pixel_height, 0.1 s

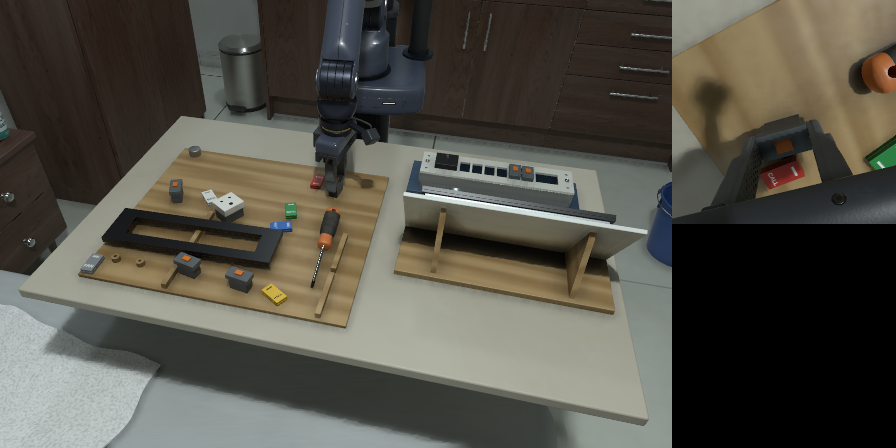R 3 671 943, 0 100 0, -37 0 -93, 43. Base. Camera 715, 0 64 76, 100 0 0

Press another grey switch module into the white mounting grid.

R335172060500500500490 B500500500
